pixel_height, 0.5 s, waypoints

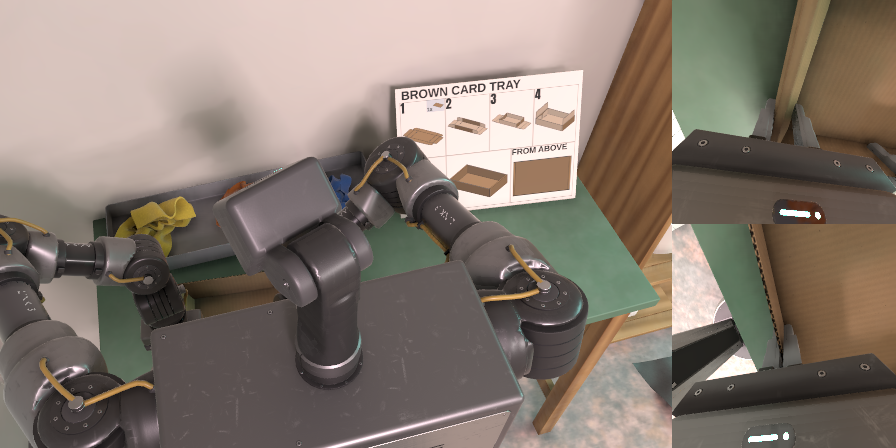R -137 1183 562, -25 97 -4, -17 0 99, 2. L -324 1172 584, 1 100 0, 99 -1 17, 25. Base. Camera 1203, -2 79 61, 100 2 0

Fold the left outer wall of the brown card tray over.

R278364018500499500498 L182354024500499496486 B500500500
